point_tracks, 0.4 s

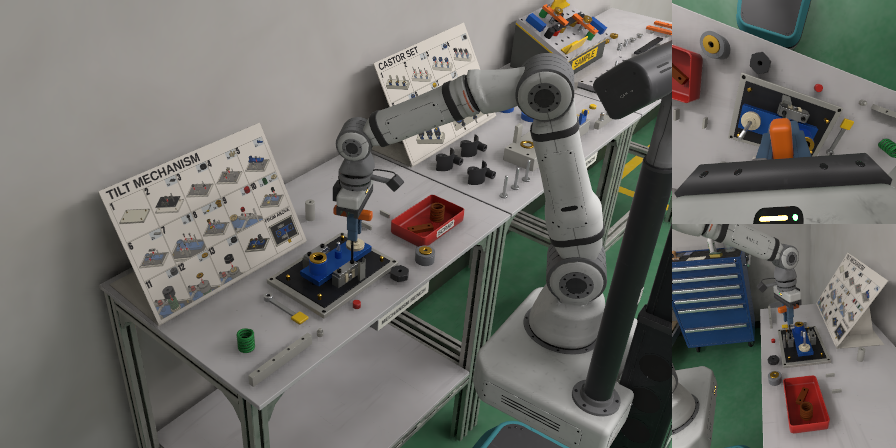R 40 16 1640, 0 82 57, -32 54 -78, 17. Camera 1081, 0 -82 -57
0: (354.5, 182.9, 1.571)
1: (356.1, 225.9, 1.654)
2: (350.9, 235.5, 1.625)

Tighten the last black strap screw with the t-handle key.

0: (353.2, 183.6, 1.571)
1: (356.9, 230.8, 1.641)
2: (347.7, 232.3, 1.637)
